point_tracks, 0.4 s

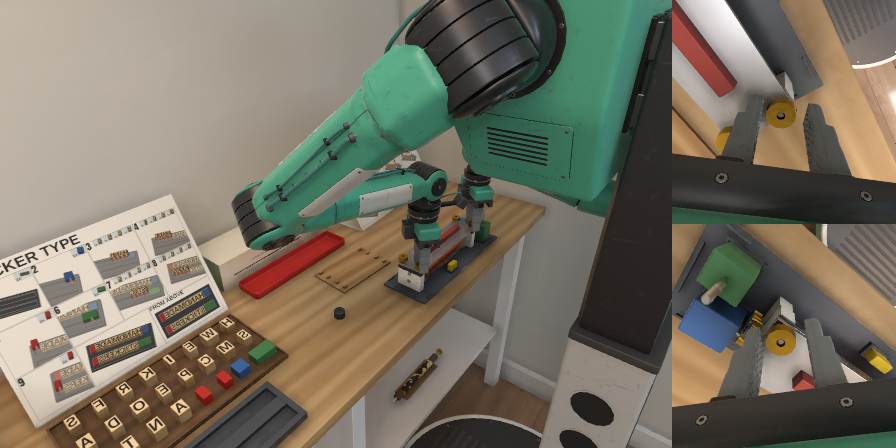R 367 -3 1208, 6 87 50, 10 49 -87, 33. L 198 91 1049, 5 87 49, 11 48 -87, 33. Base. Camera 694, -5 -87 -49
0: (476.2, 180.9, 1.148)
1: (468.2, 217.0, 1.231)
2: (475.3, 226.7, 1.185)
10: (422.4, 216.9, 0.991)
11: (423.4, 268.6, 1.026)
12: (417.1, 255.8, 1.073)
base: (0.000, 0.000, 0.000)

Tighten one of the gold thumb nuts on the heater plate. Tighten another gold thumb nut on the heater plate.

0: (476.4, 180.8, 1.150)
1: (461.9, 219.4, 1.222)
2: (481.6, 223.8, 1.197)
10: (421.8, 216.8, 0.991)
11: (430.5, 264.9, 1.037)
12: (409.0, 259.0, 1.063)
